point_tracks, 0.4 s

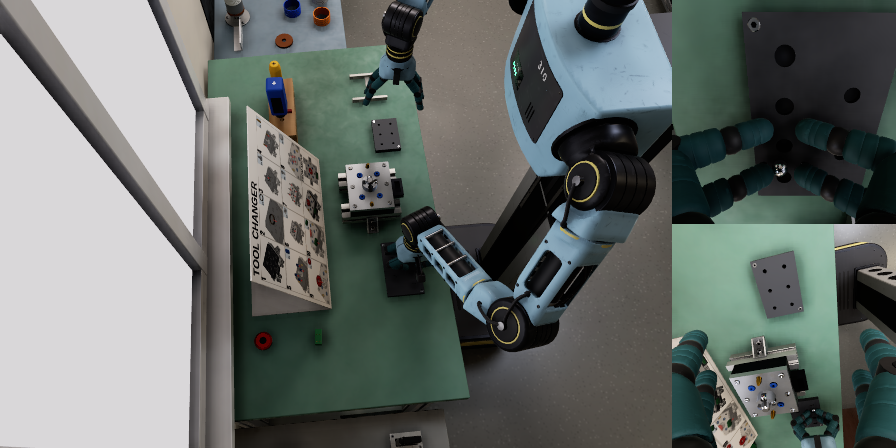R 142 -310 1316, 0 53 85, 99 10 -7, 112, tips 19 -66 131, 19 66 131, -19 66 131, -19 -66 131. L 185 95 1336, 2 41 91, -100 9 -1, 13, tips 19 15 109, 19 -15 109, -19 -15 109, -19 15 109. Base. Camera 2106, -2 -41 -91
0: (397.4, 58.1, 1.214)
1: (366.0, 94.4, 1.321)
2: (419.6, 99.1, 1.312)
3: (0.019, -0.066, 0.131)
4: (0.019, 0.066, 0.131)
5: (-0.019, 0.066, 0.131)
6: (-0.019, -0.066, 0.131)
10: (414.6, 242.7, 1.227)
11: (402.6, 261.6, 1.336)
12: (415.8, 260.4, 1.336)
13: (0.019, 0.015, 0.109)
14: (0.019, -0.015, 0.109)
15: (-0.019, -0.015, 0.109)
16: (-0.019, 0.015, 0.109)
base: (0.000, 0.000, 0.000)

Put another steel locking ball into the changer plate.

3: (0.019, -0.067, 0.131)
10: (414.2, 243.4, 1.229)
11: (402.2, 262.2, 1.338)
12: (415.5, 261.0, 1.338)
14: (0.019, -0.014, 0.109)
15: (-0.019, -0.016, 0.109)
